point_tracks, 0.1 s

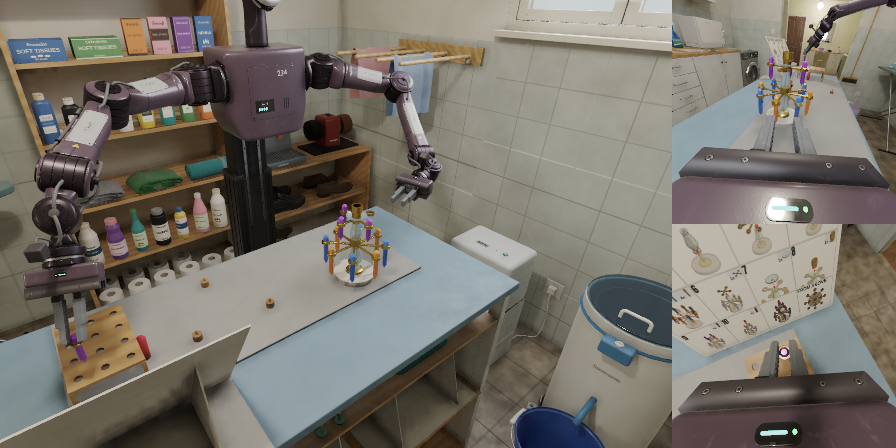R -454 193 696, 16 99 -6, -95 14 -29, 14. L 194 -73 1242, -60 53 -61, -80 -30 52, 25. Base. Camera 1521, 1 -87 -49
0: (63.8, 265.8, 0.703)
1: (83.3, 332.6, 0.701)
2: (61.1, 336.8, 0.691)
10: (416.5, 181.3, 1.314)
11: (391.7, 197.5, 1.253)
12: (404.5, 201.4, 1.230)
base: (0.000, 0.000, 0.000)

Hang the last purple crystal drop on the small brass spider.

0: (84.4, 248.0, 0.713)
1: (106.0, 312.6, 0.718)
2: (88.9, 316.6, 0.708)
10: (416.5, 181.4, 1.315)
11: (391.7, 197.4, 1.254)
12: (404.5, 201.4, 1.230)
